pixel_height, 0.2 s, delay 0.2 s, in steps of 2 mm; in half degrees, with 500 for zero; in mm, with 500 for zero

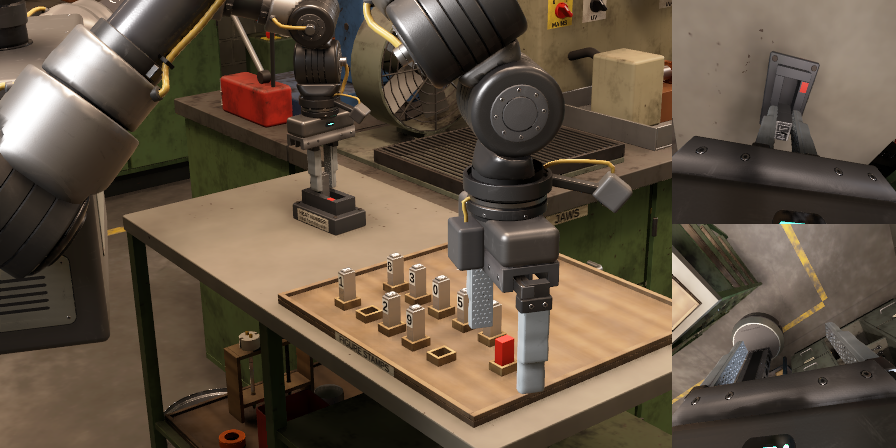R 125 420 813, 0 100 0, 20 0 -98, 110. L -44 588 1760, 0 100 0, -78 0 -63, 19. Camera 1510, -1 35 94, 100 4 0

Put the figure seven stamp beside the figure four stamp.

R503343545 L322182460500500500516
